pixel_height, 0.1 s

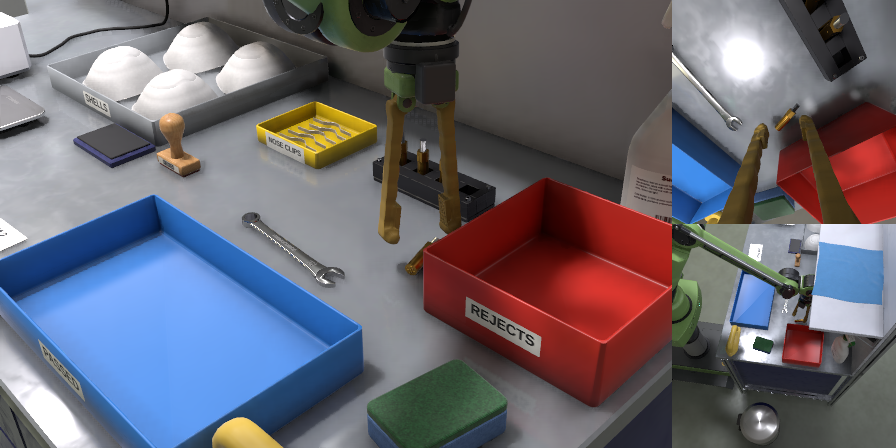R 59 433 697, -2 99 -15, 96 7 29, 48. Camera 482, -3 52 85, 100 6 0

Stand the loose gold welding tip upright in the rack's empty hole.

R419223047495517499493
